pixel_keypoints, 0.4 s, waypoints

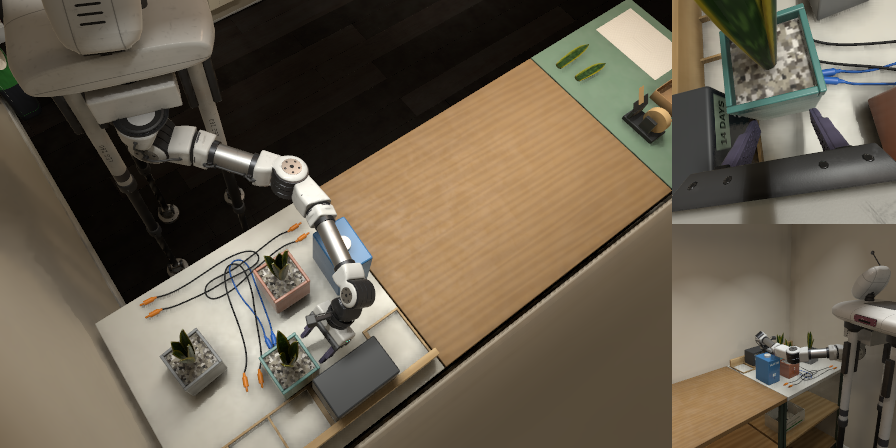R -54 311 1386, -47 67 58, -60 -72 35, 69. Base. Camera 1465, 4 -42 -91

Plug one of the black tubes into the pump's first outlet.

R503583476497645481475622470 B500500500
